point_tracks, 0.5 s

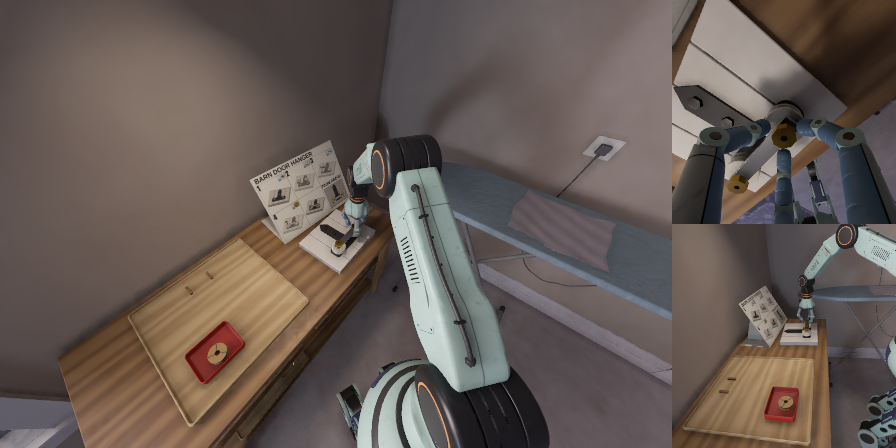R 78 6 935, 0 66 75, 87 37 -32, 36, tips 0 -26 146, 22 12 146, -23 13 146. Base. Camera 790, 0 -66 -75
0: (355.9, 203.7, 0.845)
1: (347.8, 222.0, 0.944)
2: (359.8, 226.9, 0.926)
3: (0.000, -0.026, 0.146)
4: (0.022, 0.012, 0.146)
5: (-0.023, 0.013, 0.146)
base: (0.000, 0.000, 0.000)

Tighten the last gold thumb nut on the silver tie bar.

0: (355.9, 204.1, 0.846)
1: (348.7, 222.7, 0.944)
2: (358.8, 226.9, 0.929)
3: (0.000, -0.022, 0.147)
4: (0.018, 0.011, 0.147)
5: (-0.020, 0.011, 0.147)
